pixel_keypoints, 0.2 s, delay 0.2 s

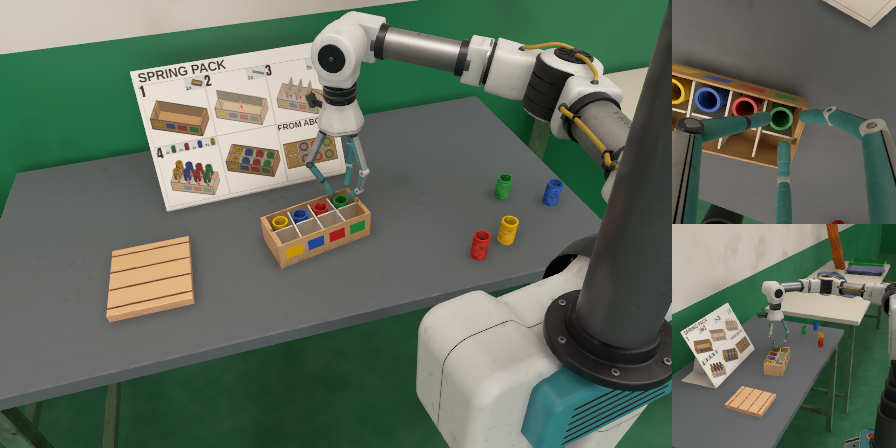R 14 -71 1023, 3 74 67, 98 -17 14, 36, tips 0 -23 199, 23 14 201, -20 12 199. Base. Camera 713, -3 -74 -67

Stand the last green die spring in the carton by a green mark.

R551351498534433496563423500t500496500i502500499m496502500 B500500500
